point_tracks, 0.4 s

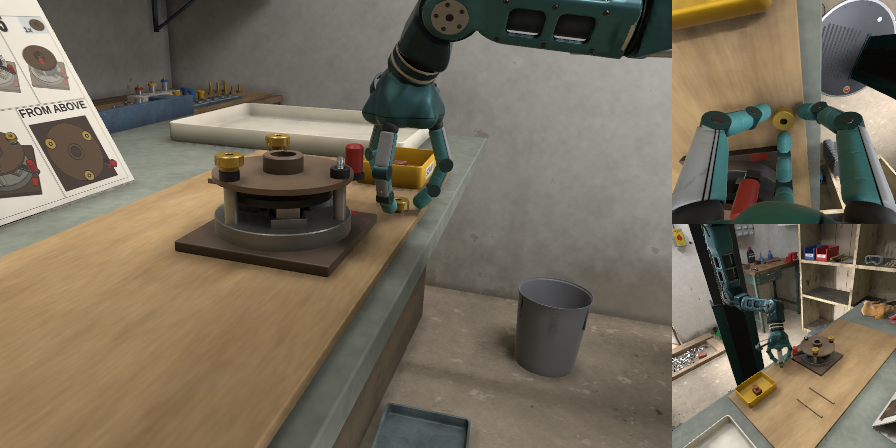R 80 -35 715, -2 94 33, 52 29 -80, 37, tips 0 -27 152, 23 13 152, -23 14 152. Base. Camera 237, 2 -94 -34
0: (403.5, 99.9, 0.675)
1: (384.1, 189.7, 0.738)
2: (411.6, 201.2, 0.692)
3: (0.000, -0.027, 0.152)
4: (0.023, 0.013, 0.152)
5: (-0.023, 0.014, 0.152)
base: (0.000, 0.000, 0.000)

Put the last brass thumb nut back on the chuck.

0: (403.4, 102.6, 0.676)
1: (385.1, 192.5, 0.737)
2: (410.2, 203.1, 0.695)
3: (0.000, -0.024, 0.152)
4: (0.020, 0.012, 0.152)
5: (-0.020, 0.012, 0.152)
